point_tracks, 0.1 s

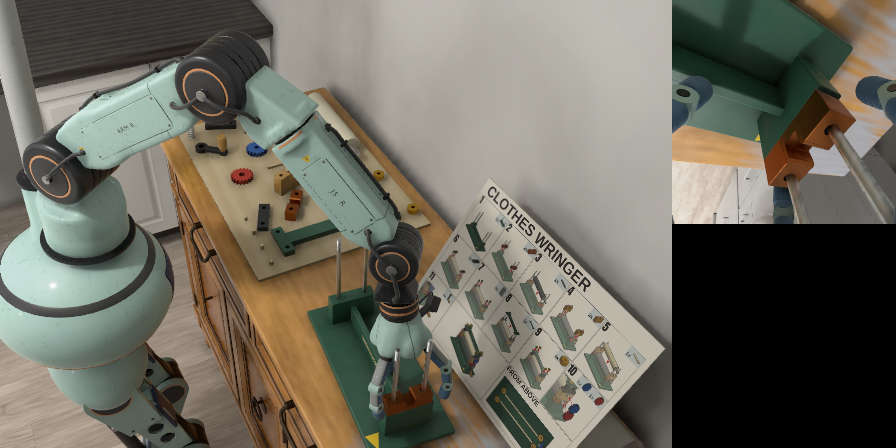R 109 264 1170, 9 88 46, 34 41 -85, 110, tips 0 -63 147, 54 31 147, -55 31 146. Base. Camera 1061, 1 -74 -67
0: (399.5, 326.5, 1.114)
1: (386.7, 364.2, 1.225)
2: (420.5, 413.0, 1.115)
3: (0.000, -0.063, 0.147)
4: (0.054, 0.031, 0.147)
5: (-0.055, 0.031, 0.146)
base: (0.000, 0.000, 0.000)

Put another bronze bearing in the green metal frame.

0: (399.6, 325.3, 1.112)
1: (386.9, 363.1, 1.223)
2: (420.6, 411.8, 1.113)
4: (0.054, 0.032, 0.147)
5: (-0.055, 0.031, 0.147)
base: (0.000, 0.000, -0.001)
